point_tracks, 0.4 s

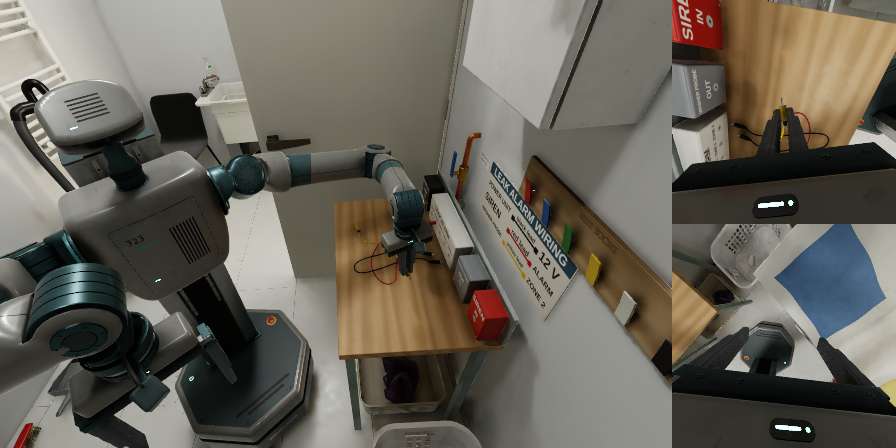R -225 275 472, 8 75 66, -76 48 -45, 128. L 208 134 925, 15 69 71, -93 34 -14, 12. Base. Camera 848, -8 -75 -66
0: (148.8, 370.3, 0.393)
1: (230.7, 371.0, 0.505)
2: (135.5, 443.2, 0.439)
10: (405.6, 242.0, 0.840)
11: (400.1, 270.0, 0.923)
12: (409.8, 266.2, 0.927)
base: (0.000, 0.000, 0.000)

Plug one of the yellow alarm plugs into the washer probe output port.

0: (148.6, 370.4, 0.393)
1: (230.6, 371.0, 0.505)
2: (135.5, 443.2, 0.439)
10: (415.3, 246.5, 0.846)
11: (413.7, 274.4, 0.926)
12: (418.2, 270.4, 0.933)
